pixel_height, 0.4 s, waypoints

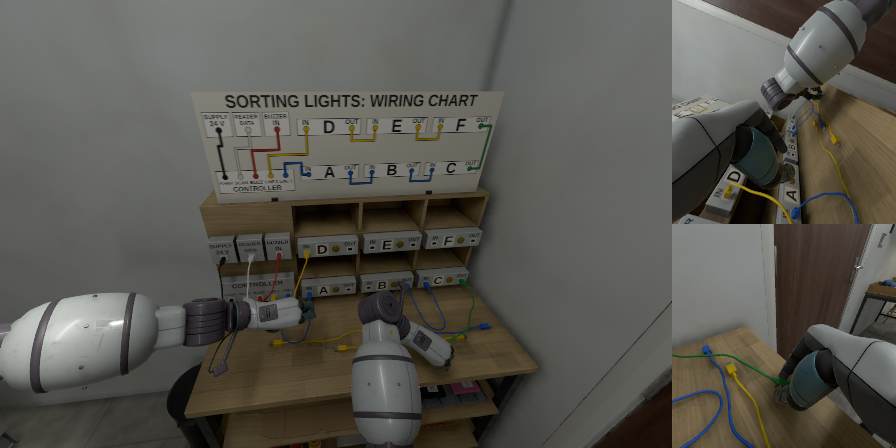R 291 666 437, 42 86 29, 66 -7 -75, 4, tips 22 39 153, 24 72 156, 8 55 84. L -91 548 471, 32 72 62, -92 40 2, 11, tips 22 -36 153, 24 -80 155, 9 -55 93. Base. Head 0 29. Camera 695, 0 48 88, 100 0 0

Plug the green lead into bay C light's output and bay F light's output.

R437355025500499500496t501503499i501497499m500500502 Lt500500500i500500500m500500500 B500500500
